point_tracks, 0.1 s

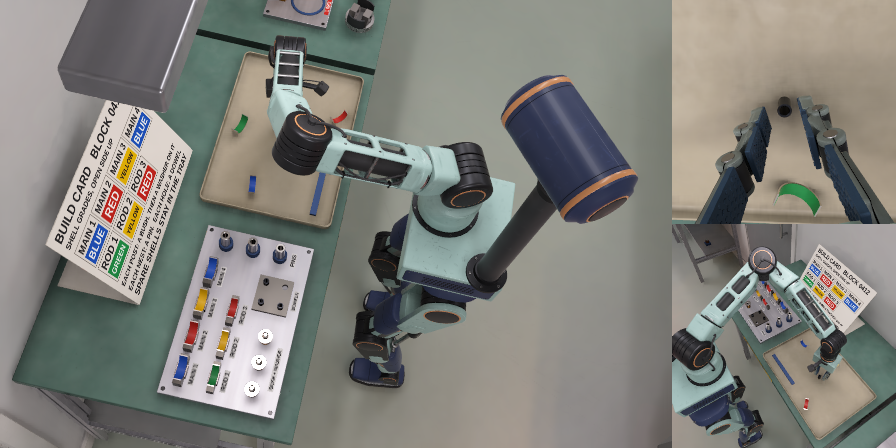R -128 -260 1866, -10 42 90, 12 91 -41, 30. Base. Camera 1641, 10 -42 -90
0: (286.3, 92.9, 1.758)
1: (283.6, 111.9, 1.876)
2: (285.4, 128.7, 1.856)
base: (0.000, 0.000, 0.000)

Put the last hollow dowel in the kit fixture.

0: (286.7, 95.8, 1.766)
1: (284.1, 115.1, 1.884)
2: (285.8, 130.8, 1.865)
